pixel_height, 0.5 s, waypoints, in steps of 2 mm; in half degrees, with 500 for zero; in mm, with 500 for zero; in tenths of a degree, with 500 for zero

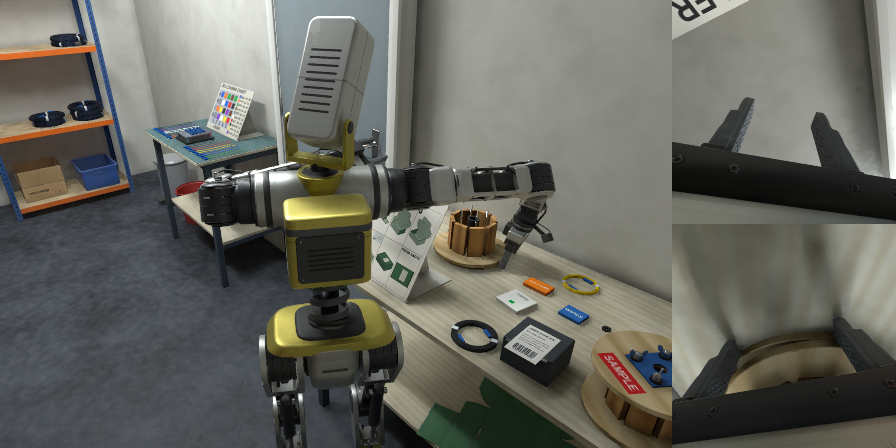R 538 804 1311, -16 98 13, -58 1 -81, 100. L 111 450 1365, 79 0 61, -50 -57 65, 62. Base. Camera 1620, -1 46 89, 100 2 0

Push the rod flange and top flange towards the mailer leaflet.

R500256408500497500499 L376149585500500500500 B500500500
